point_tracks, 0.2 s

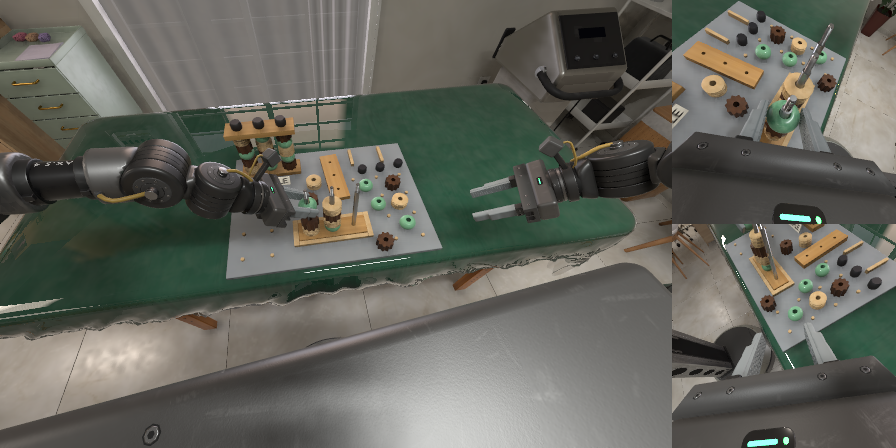R 306 -43 531, -75 22 63, 20 -83 52, 54. L -65 -45 572, 68 5 73, 45 75 -48, 43. Camera 598, 0 -54 -84
0: (549.9, 185.7, 0.456)
1: (479.4, 217.2, 0.512)
2: (475.9, 190.0, 0.551)
10: (259.8, 196.8, 0.485)
11: (312.4, 213.6, 0.557)
12: (301.5, 194.1, 0.587)

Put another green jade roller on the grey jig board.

0: (550.0, 185.8, 0.456)
1: (479.5, 217.2, 0.512)
2: (476.0, 190.0, 0.550)
10: (256.7, 189.5, 0.466)
11: (311.2, 207.5, 0.539)
12: (300.5, 188.4, 0.568)
